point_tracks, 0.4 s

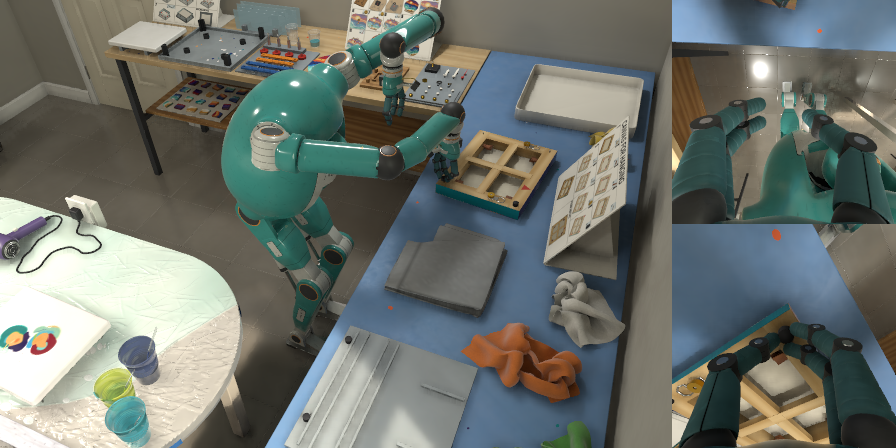R 355 -155 1878, 4 73 69, -45 -60 66, 6, tips 0 -13 145, 12 14 146, -12 6 143. L 179 -339 1818, 7 74 67, -43 63 -64, 40, tips 0 29 146, 12 -28 147, -12 -28 147. Base. Camera 2027, -7 -74 -67
0: (448.0, 144.7, 1.795)
1: (446.8, 177.2, 1.869)
2: (442.2, 172.9, 1.886)
3: (0.000, -0.013, 0.145)
4: (0.012, 0.014, 0.146)
5: (-0.012, 0.006, 0.143)
10: (391.8, 80.3, 1.737)
11: (388.5, 119.8, 1.799)
12: (395.6, 110.1, 1.837)
13: (0.000, 0.029, 0.146)
14: (0.012, -0.028, 0.147)
15: (-0.012, -0.028, 0.147)
base: (0.000, 0.000, 0.000)

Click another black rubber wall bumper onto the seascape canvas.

0: (448.8, 145.8, 1.798)
1: (446.8, 177.6, 1.874)
2: (443.2, 174.2, 1.887)
3: (0.000, -0.006, 0.142)
4: (0.012, 0.003, 0.142)
5: (-0.012, 0.005, 0.143)
10: (391.8, 80.3, 1.737)
11: (388.5, 119.8, 1.798)
12: (395.6, 110.0, 1.837)
